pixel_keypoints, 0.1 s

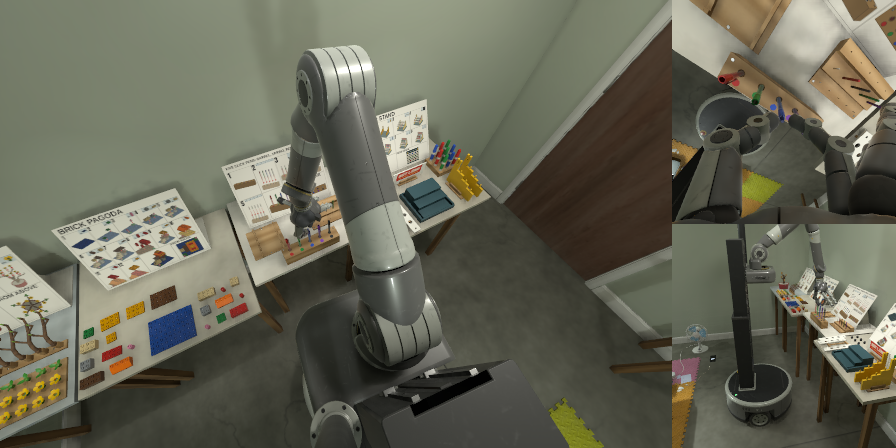R -110 13 1006, 0 44 90, 47 -79 39, 12, tips 0 -19 175, 30 123 159, 0 16 178, -30 123 158. Base. Head -20 58. Camera 1808, 0 -53 -85

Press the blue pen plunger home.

R468480493468508492474496496t500500500i500502498m500499500r500501499
